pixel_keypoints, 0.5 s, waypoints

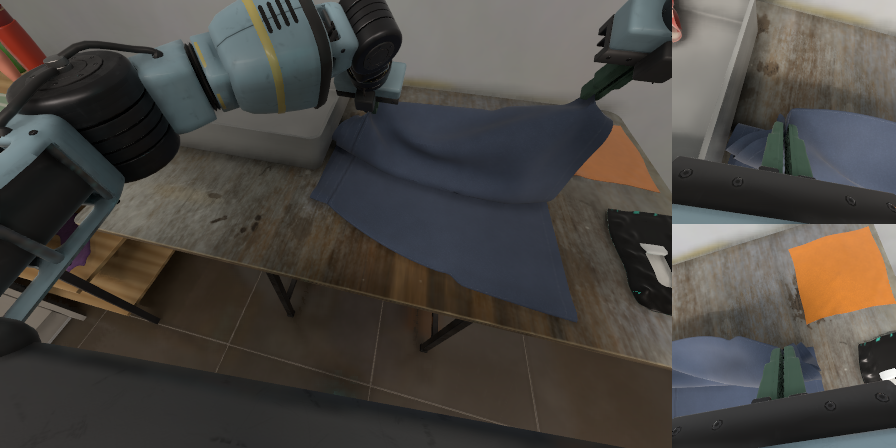R 384 -199 381, 14 12 98, 96 22 -16, 3. L 72 -244 534, 16 0 99, 96 22 -15, 5. Base. Head 9 54. Camera 1175, 0 -58 -81

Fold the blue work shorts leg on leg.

R841275508740350506755354508 L526308505534345503526343501 B500500500 E501500
